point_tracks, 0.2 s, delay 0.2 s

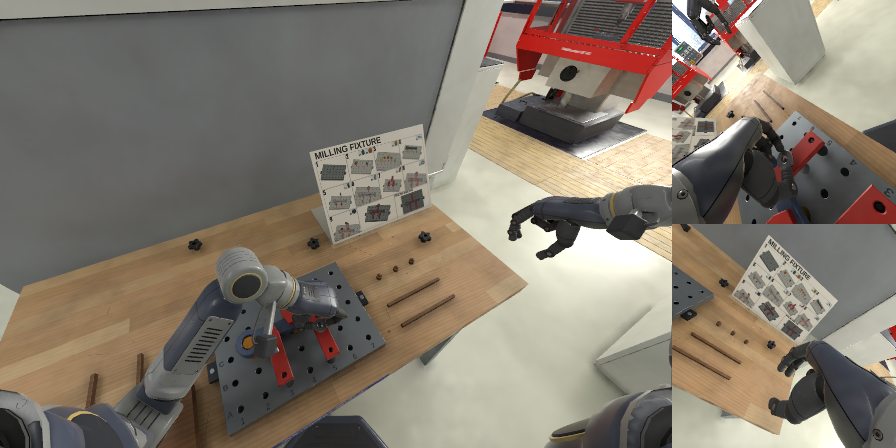R 396 40 502, 0 70 72, -44 -65 63, 41, tips 15 19 124, 24 74 125, 7 75 126, -10 40 66, -21 39 60. L -33 219 532, 0 72 70, -98 15 -15, 12, tips 17 -27 107, 18 -65 108, 6 -44 64, -10 -42 58, -22 -41 52. Base. Head 0 46. Camera 1481, 0 -70 -72
0: (568.7, 197.2, 0.416)
1: (542.7, 253.2, 0.483)
2: (515.2, 232.6, 0.521)
3: (0.015, 0.019, 0.124)
4: (0.024, 0.074, 0.125)
5: (0.007, 0.075, 0.126)
6: (-0.010, 0.040, 0.066)
7: (-0.021, 0.039, 0.060)
10: (317.0, 296.1, 0.448)
11: (312.5, 325.7, 0.529)
12: (327.2, 322.6, 0.534)
13: (0.017, -0.027, 0.107)
14: (0.018, -0.065, 0.108)
15: (0.006, -0.044, 0.064)
16: (-0.010, -0.042, 0.058)
17: (-0.022, -0.041, 0.052)
base: (0.000, 0.000, 0.000)
head: (-0.003, 0.798)

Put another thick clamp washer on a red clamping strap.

0: (568.7, 197.1, 0.416)
1: (542.8, 253.2, 0.483)
2: (515.1, 232.5, 0.521)
3: (0.016, 0.019, 0.124)
6: (-0.010, 0.040, 0.065)
10: (317.1, 299.5, 0.455)
11: (315.5, 327.6, 0.538)
12: (324.4, 325.7, 0.541)
13: (0.017, -0.030, 0.105)
14: (0.019, -0.060, 0.106)
16: (-0.010, -0.042, 0.057)
17: (-0.021, -0.041, 0.052)
